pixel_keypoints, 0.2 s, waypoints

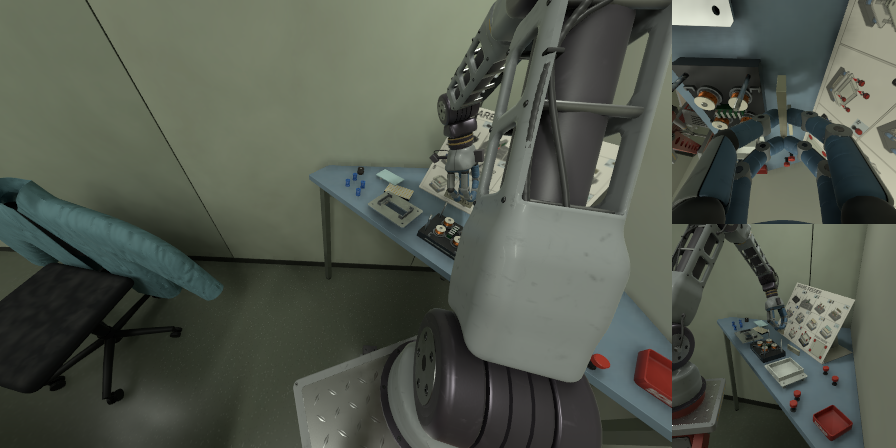R 384 -83 666, 32 85 42, 71 -50 49, 2, tips 18 -9 146, 18 8 146, -18 5 146, -18 -6 146. Base. Camera 527, 0 -69 -73

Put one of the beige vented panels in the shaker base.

R628407471629468474632466467t500522487i500468480m500470479r500530480
